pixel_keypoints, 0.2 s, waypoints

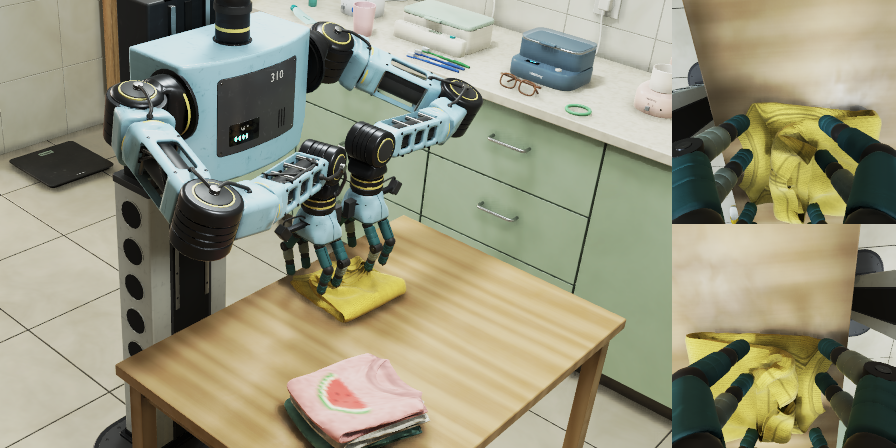R -40 89 1714, -7 87 49, -70 -39 60, 61, tips 18 -39 131, 19 39 131, -19 39 132, -19 -38 131. L 45 53 1787, -6 87 49, 70 39 -60, 61, tips 19 39 131, 19 -38 131, -19 -39 131, -19 39 131. Base. Camera 1766, 7 -87 -49

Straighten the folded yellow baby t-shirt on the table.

R475472503488575501456546503t500500500i500500500m500500500r500500500 L522445502533543502502517502t500500500i500500500m500500500r500500500 B500500500
